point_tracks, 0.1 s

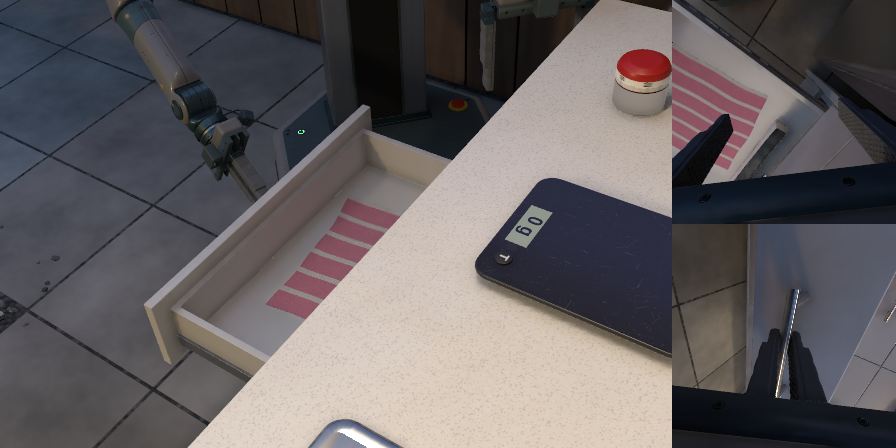R -125 -30 1574, 57 78 -26, 28 -49 -83, 12. L 304 -235 1331, 9 72 68, 98 -17 5, 128. Camera 1076, -9 -72 -68
0: (231.9, 157.0, 1.605)
1: (265.2, 210.8, 1.587)
2: (269.0, 202.1, 1.561)
10: (536.0, 2.5, 1.249)
11: (576.9, 64.1, 1.335)
12: (484.3, 79.9, 1.327)

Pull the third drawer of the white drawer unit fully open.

0: (230.5, 157.0, 1.607)
1: (263.0, 212.5, 1.594)
2: (268.3, 200.3, 1.557)
10: (531.5, 2.2, 1.252)
11: (572.6, 63.8, 1.338)
12: (480.2, 79.3, 1.331)
